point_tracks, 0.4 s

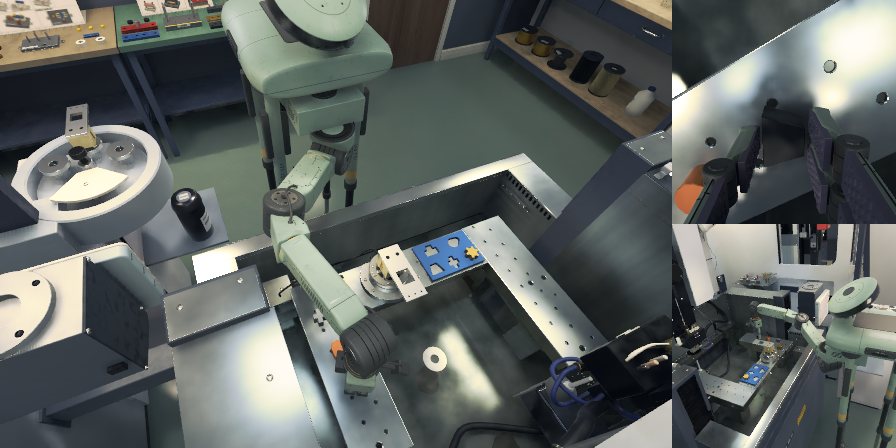R 43 330 729, -3 60 80, -12 79 -60, 33. Base. Camera 814, 3 -59 -80
0: (360.1, 363.1, 0.632)
1: (356.1, 365.3, 0.744)
2: (354.0, 392.0, 0.713)
base: (0.000, 0.000, 0.000)

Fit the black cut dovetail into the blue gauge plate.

0: (360.1, 363.3, 0.633)
1: (355.8, 369.1, 0.741)
2: (354.3, 388.2, 0.718)
